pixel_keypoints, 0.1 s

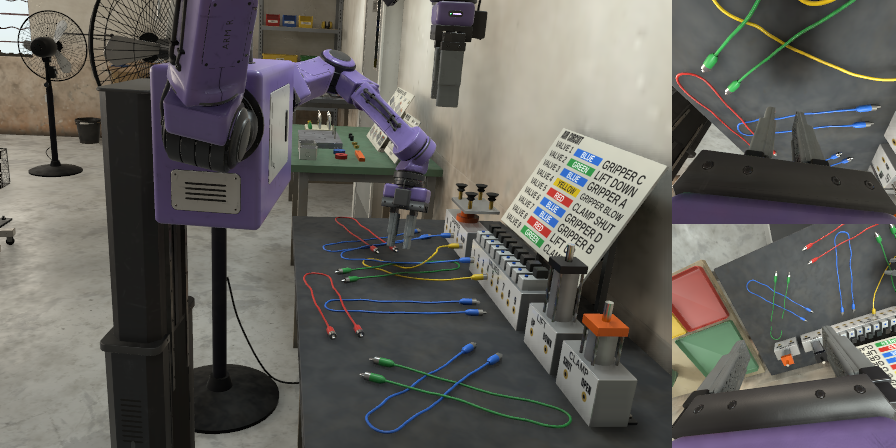R 154 -185 892, -5 95 30, 8 -29 95, 94. L 138 40 1367, -16 99 1, 93 15 -34, 24. Base. Camera 541, 5 -95 -30

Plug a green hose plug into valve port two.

R615173500 L564450501562533501544528504 B500500500
